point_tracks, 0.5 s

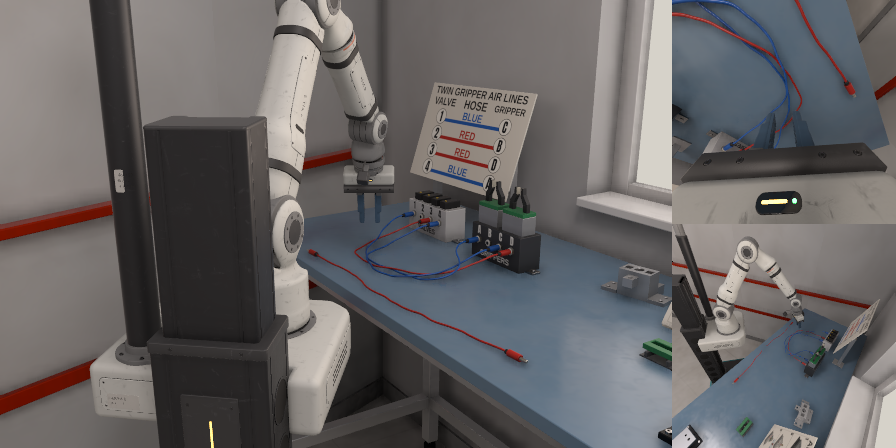R 78 -17 1628, 5 86 52, -100 0 9, 24. Base. Camera 539, -2 -96 -28
0: (367.8, 168.6, 1.566)
1: (378.5, 215.5, 1.626)
2: (359.3, 215.4, 1.630)
base: (0.000, 0.000, 0.000)

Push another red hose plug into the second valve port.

0: (323.4, 178.7, 1.596)
1: (326.8, 223.7, 1.664)
2: (309.9, 226.3, 1.644)
